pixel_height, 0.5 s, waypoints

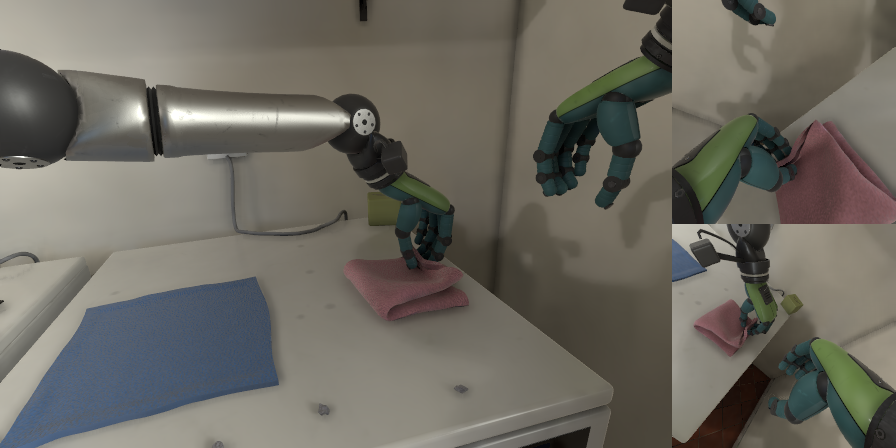R 259 112 391, -1 100 1, -37 -1 93, 42, tips 15 18 124, 21 76 125, 4 75 125, -13 76 122, -27 78 109. L 113 233 493, -4 100 2, -97 -4 -24, 13, tips 15 -31 125, 21 -58 126, 4 -58 126, -12 -56 122, -28 -60 109. Camera 269, -2 33 94, 100 6 0

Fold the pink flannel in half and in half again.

R577188157500500500499t500500500i500500499m500499500r500500500l499499500 L423258036501500496487t500490500i500512499m500511500r500508500l501510500
